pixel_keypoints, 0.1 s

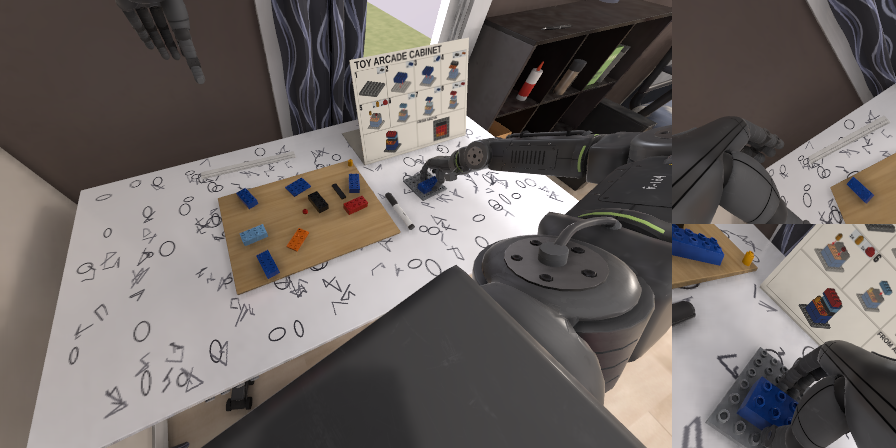R 282 -123 754, -3 58 81, -47 -73 50, 28, tips 10 16 104, 17 57 105, 3 57 105, -8 36 47, -18 35 42. L -212 -234 358, 0 58 81, 55 68 -48, 81, tips 13 10 103, 18 -89 104, 3 -90 105, -11 -90 102, -24 -88 86. Base. Head -33 55. Camera 1278, 0 -58 -82

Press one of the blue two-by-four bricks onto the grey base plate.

R607389497597447494585429501t500499500i500502500m500502500r500499501l500500501 L298105502 B500500500
